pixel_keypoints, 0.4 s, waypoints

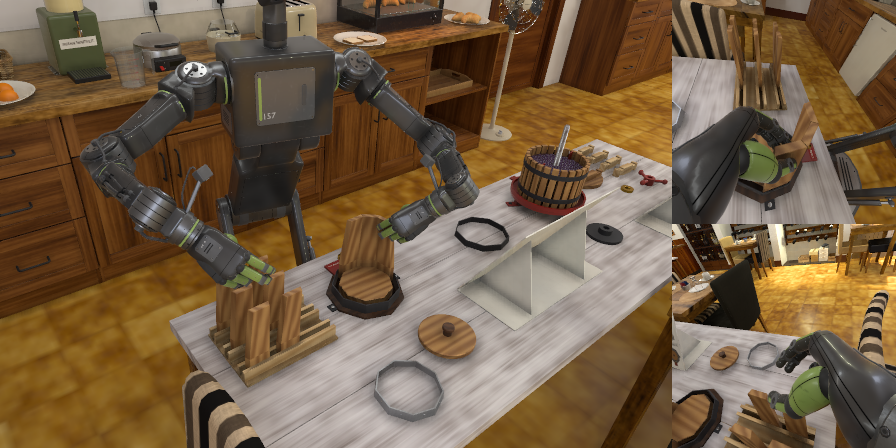R -145 80 1005, 51 35 79, 63 47 -62, 34, tips 15 23 124, 23 71 126, 6 71 125, -10 40 66, -21 39 60. L 129 6 1360, -44 26 86, 72 -47 51, 10, tips 16 -36 125, 22 -61 124, 5 -60 122, -10 -40 66, -21 -39 60. Base. Camera 1679, 4 -83 -55

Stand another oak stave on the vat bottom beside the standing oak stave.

R381531500415549502432573498t500500500i500500500m500500500r500500500l501500500 L574482500555494504541509495t500514499i501488501m501487502r500500500l500500500 B500500500
